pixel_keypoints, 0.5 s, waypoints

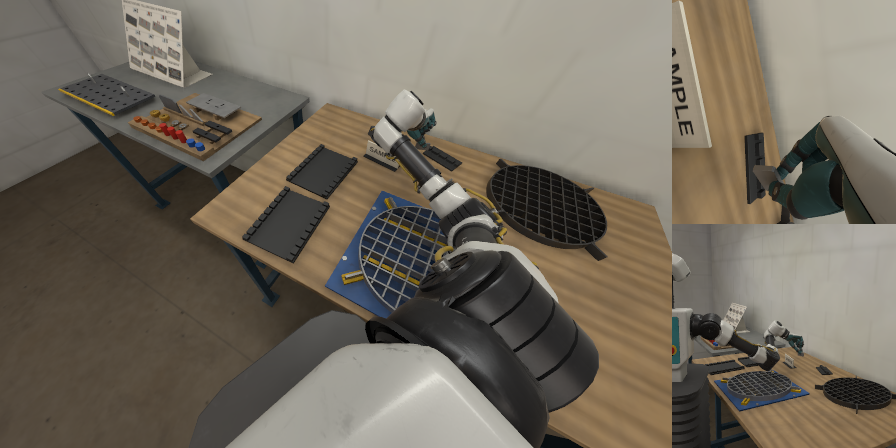R 284 -265 728, 59 48 65, 14 -85 51, 0, tips 15 38 124, 16 55 125, 7 45 63, -10 43 56, -22 42 51. Base. Head -38 52. Camera 556, 3 -58 -82

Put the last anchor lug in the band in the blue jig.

R571335495585385487586376494t501508498i501493498m500499500r500500500l501499500 B500500500
